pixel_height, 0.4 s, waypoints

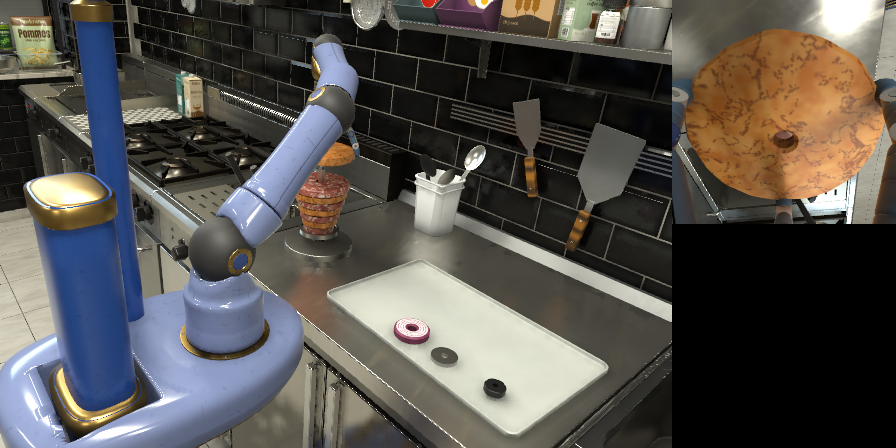R -12 396 1332, 0 100 0, -100 0 -1, 142, tips 0 -86 144, 75 43 144, -75 43 144. Base. Camera 673, 2 41 91, 100 -6 0

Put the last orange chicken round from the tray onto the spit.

R321163241500500500499t500534506i455474507m548472507 B500500500
